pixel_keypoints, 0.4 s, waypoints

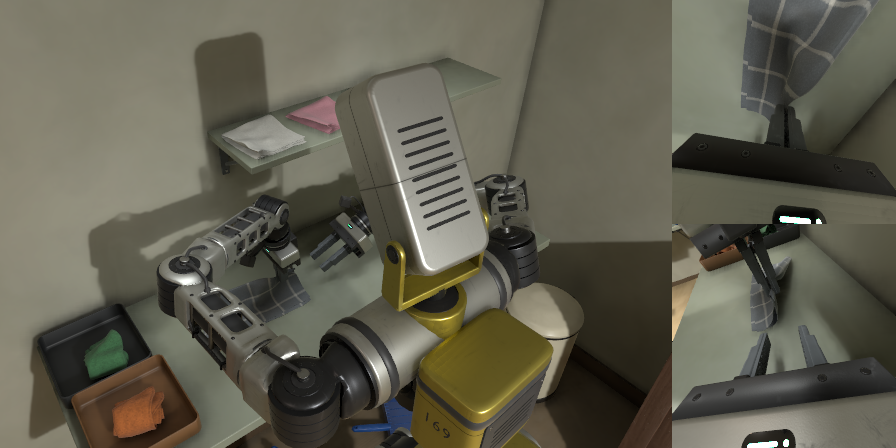R -38 87 1326, -77 64 -7, -49 -52 70, 41. L -126 118 1271, 4 69 73, -61 -56 56, 3. Base. Camera 917, 0 -80 -60

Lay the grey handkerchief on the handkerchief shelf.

R521505500490563500478542500 L442526478447571482451578485
